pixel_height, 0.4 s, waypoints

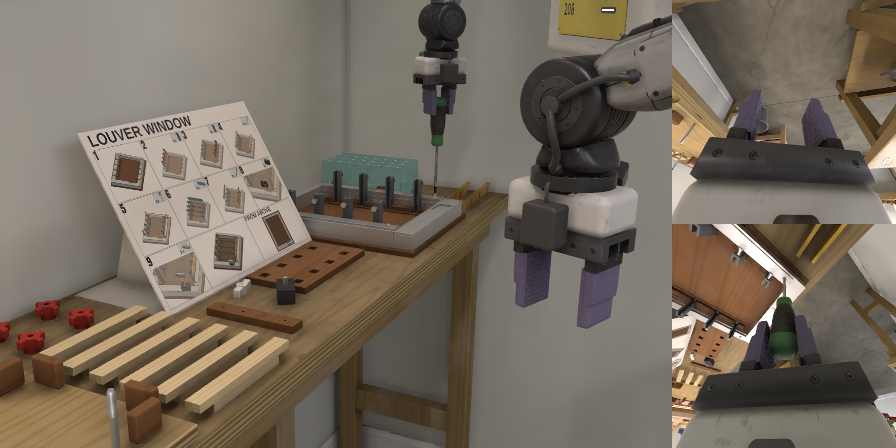R 211 217 1589, -1 100 0, 93 1 37, 29. L 198 253 626, 0 100 -1, 66 0 -75, 52. Base. Camera 453, 0 28 96, 100 0 0

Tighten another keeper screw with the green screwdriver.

R438107237501415500472 L562298200 B500500500
